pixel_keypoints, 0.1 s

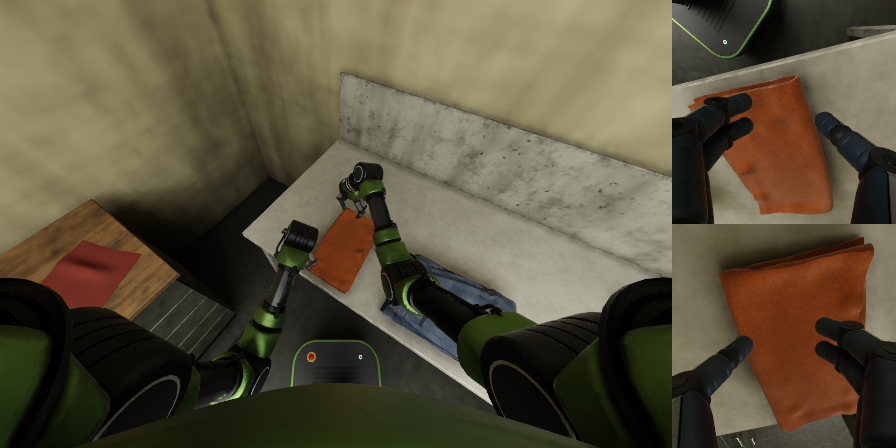R 63 -56 922, 8 59 80, 80 44 -41, 54, tips 0 -36 146, 12 35 147, -12 35 147. L -112 119 809, 10 58 81, -60 -62 51, 54, tips 0 36 145, 12 -35 147, -12 -35 146. Base. Head 0 57. Camera 862, 0 -54 -84

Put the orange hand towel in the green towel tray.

R513447501506472504523485498t500500500i500500500m500500500 L460522501463535504475560498t500500500i500500500m500500500 B518451546 E501500
